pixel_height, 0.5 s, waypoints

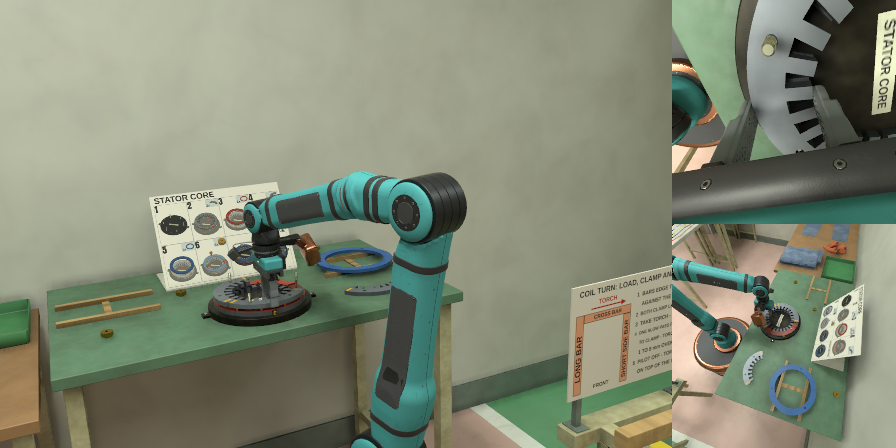R -199 587 1590, 1 100 0, -41 0 91, 51. Base. Camera 641, -1 24 97, 100 5 0

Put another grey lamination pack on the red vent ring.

R270299052500500500518 B500500500
